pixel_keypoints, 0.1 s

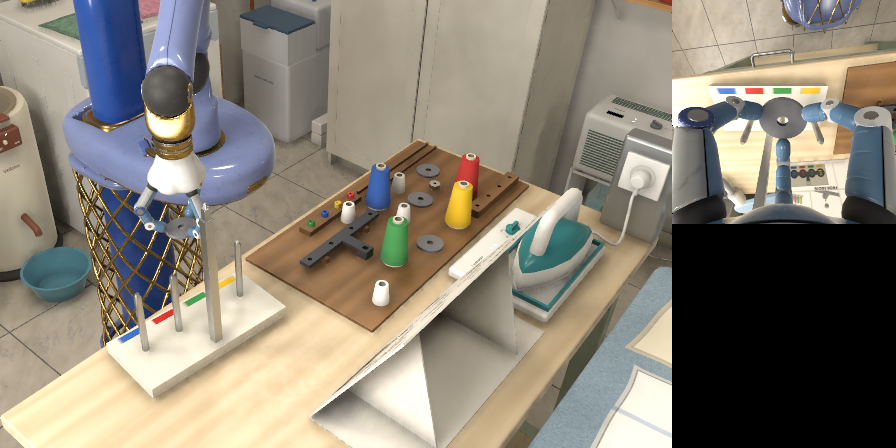R -259 4 1231, -3 80 60, 97 -13 22, 47, tips 0 -33 135, 27 15 133, -27 14 133. Base. Camera 916, 4 -80 -59

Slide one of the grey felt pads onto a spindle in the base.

R321437462313531465345525462t500505498i492496496m508497497 B500500500
